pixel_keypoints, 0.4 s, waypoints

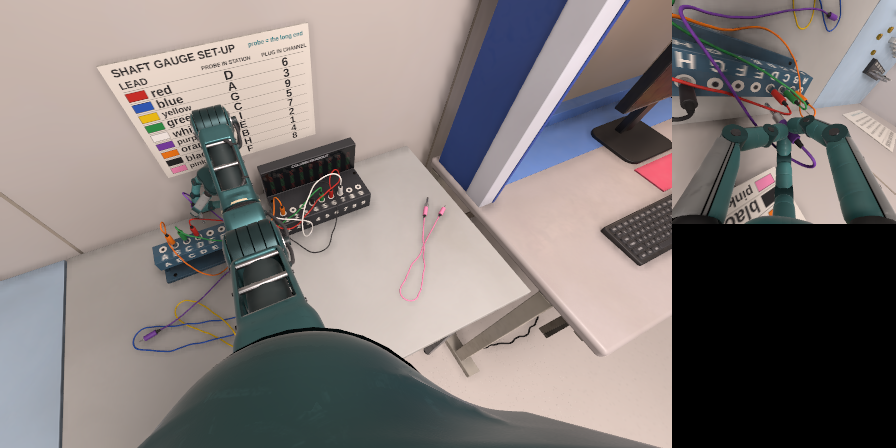R -325 -39 751, -64 56 53, -73 -21 -65, 3, tips 0 -3 146, 11 7 151, -12 7 151. Base. Camera 1646, 0 -56 -83

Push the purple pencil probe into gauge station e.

R390438527371484520365483527t500501500i485492491m515492491 B500500500
